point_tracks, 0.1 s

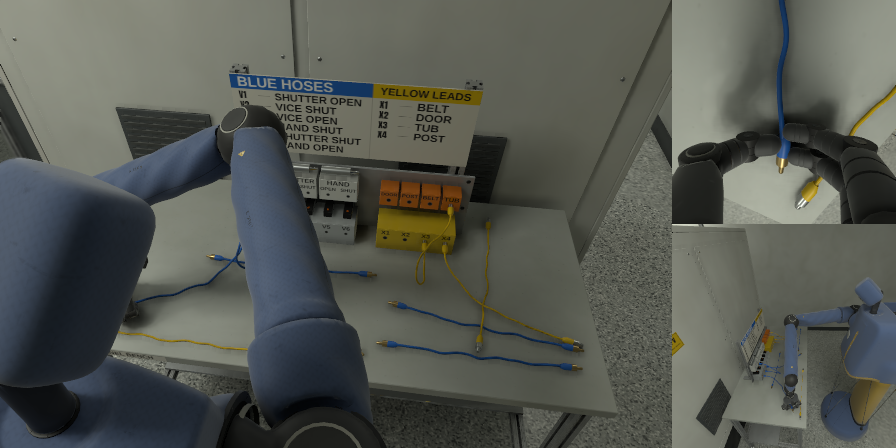R -528 213 1297, 0 71 70, 34 66 -67, 3, tips 0 -15 156, 15 7 160, -15 15 160. Base. Camera 1073, 0 -71 -71
0: (112.9, 276.6, 1.213)
1: (127.0, 303.2, 1.305)
2: (127.7, 310.2, 1.289)
3: (0.000, -0.015, 0.156)
4: (0.015, 0.007, 0.160)
5: (-0.015, 0.015, 0.160)
base: (0.000, 0.000, 0.000)

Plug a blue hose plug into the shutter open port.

0: (115.3, 265.2, 1.196)
1: (129.7, 293.3, 1.288)
2: (129.8, 299.5, 1.274)
3: (0.000, -0.003, 0.150)
4: (0.015, -0.006, 0.153)
5: (-0.015, 0.003, 0.154)
